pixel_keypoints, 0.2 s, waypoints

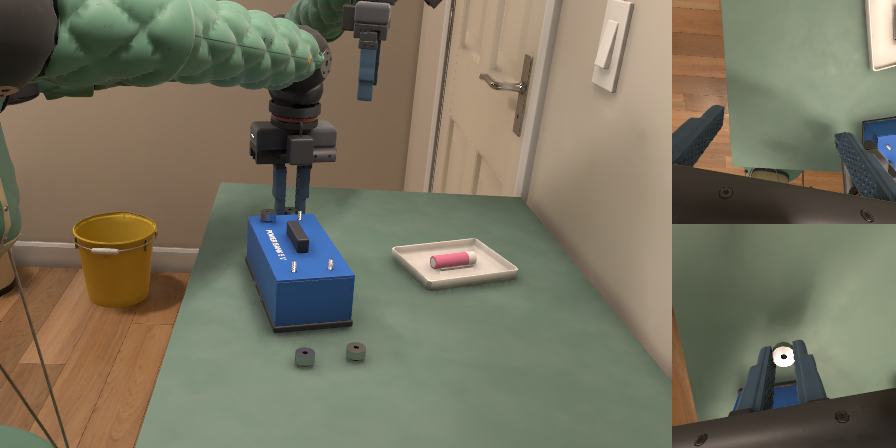R -65 -23 1016, -7 92 38, 95 -6 32, 18. L 48 -210 1080, -7 92 38, -11 37 -92, 110. Camera 416, 7 -92 -38

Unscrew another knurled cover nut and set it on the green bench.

R456364504442487507463486500 L538167500528303500534279500
